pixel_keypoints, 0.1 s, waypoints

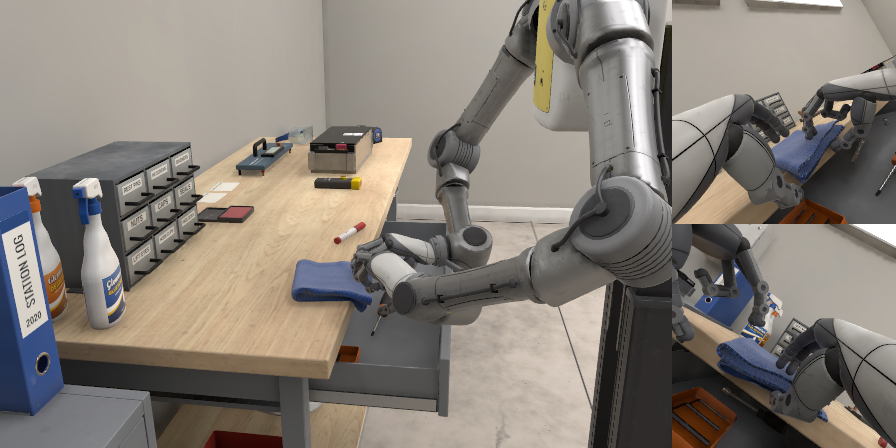R 64 115 1312, -74 66 13, -66 -69 -30, 32, tips 15 29 132, 25 77 135, 7 77 134, -11 44 65. L 71 124 1207, -33 47 82, 52 81 -26, 68, tips 12 -8 134, 26 -92 136, 7 -93 135, -11 -44 71. Camera 688, -3 -95 -32

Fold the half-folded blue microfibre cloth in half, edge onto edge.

R576522506541594502523566501t499498500i500500500m500500500r500500499 L561561512547625513523572509t500498500i500500500m500501500r500500499
